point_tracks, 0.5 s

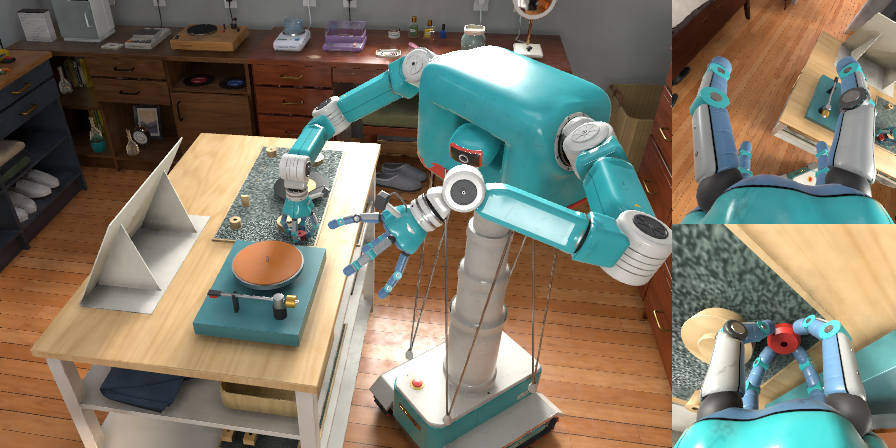R -101 27 1698, 3 81 58, -24 57 -78, 32, tips 0 -22 123, 22 0 123, 0 24 123, -24 0 123. L 40 59 1038, -78 55 31, -58 -81 -2, 126, tips 0 73 123, 73 0 123, 0 -73 123, -73 0 123. Base. Camera 1026, -3 -81 -58
0: (296.5, 196.7, 1.628)
1: (301.9, 227.0, 1.719)
2: (296.5, 237.9, 1.677)
3: (0.000, -0.022, 0.123)
4: (0.022, 0.000, 0.123)
5: (0.000, 0.024, 0.123)
6: (-0.024, 0.000, 0.123)
10: (415.2, 219.1, 1.001)
11: (333.4, 223.1, 1.036)
12: (382.9, 292.1, 1.039)
13: (0.000, 0.073, 0.123)
14: (0.073, 0.000, 0.123)
15: (0.000, -0.073, 0.123)
16: (-0.073, 0.000, 0.123)
base: (0.000, 0.000, 0.000)

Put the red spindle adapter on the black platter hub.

0: (294.7, 181.9, 1.600)
1: (299.5, 215.1, 1.685)
2: (295.6, 222.7, 1.655)
3: (0.000, -0.015, 0.120)
4: (0.014, 0.000, 0.120)
5: (0.000, 0.012, 0.118)
6: (-0.013, 0.000, 0.119)
10: (415.1, 219.1, 1.000)
11: (333.3, 223.1, 1.036)
12: (382.8, 292.2, 1.039)
